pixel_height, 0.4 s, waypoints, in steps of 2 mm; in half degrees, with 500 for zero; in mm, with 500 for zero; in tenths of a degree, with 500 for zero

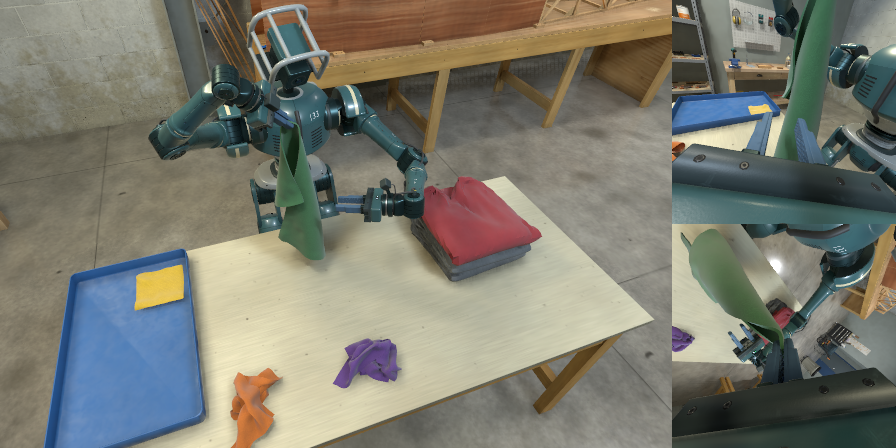R -126 559 951, 58 72 38, 6 -51 86, 3. L 16 787 887, -98 11 16, 17 11 98, 32. Base. Camera 1938, 0 70 71, 100 0 0

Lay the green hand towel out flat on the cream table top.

R287122690500500500497 L310203573486509508500 B500500500
